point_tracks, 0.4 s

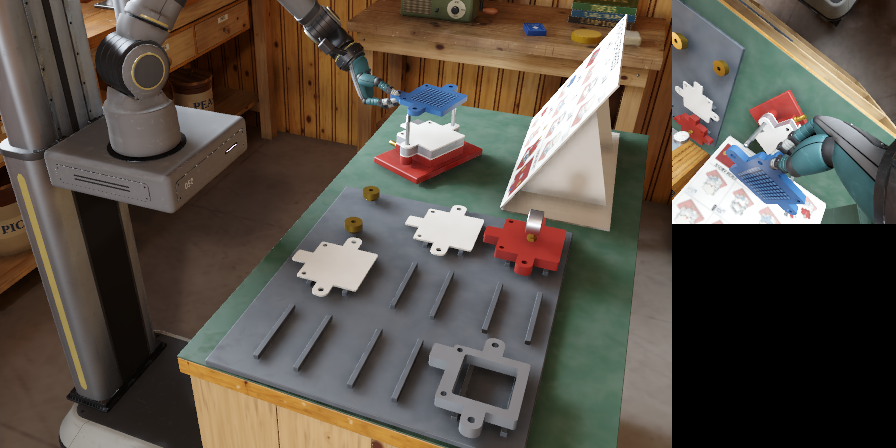R 119 -258 1340, 81 32 -49, 1 83 56, 0, tips 13 35 105, 18 45 105, 4 46 107. Base. Camera 657, -1 -84 -55
0: (345.1, 82.0, 1.399)
1: (394.3, 90.1, 1.335)
2: (393.9, 99.4, 1.346)
3: (0.013, 0.035, 0.105)
4: (0.018, 0.045, 0.105)
5: (0.004, 0.046, 0.107)
base: (0.000, 0.000, 0.000)

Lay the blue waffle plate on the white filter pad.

0: (350.8, 78.1, 1.416)
1: (395.0, 87.8, 1.341)
2: (394.7, 97.0, 1.353)
3: (0.020, 0.073, 0.080)
4: (0.015, 0.020, 0.091)
5: (0.005, 0.029, 0.097)
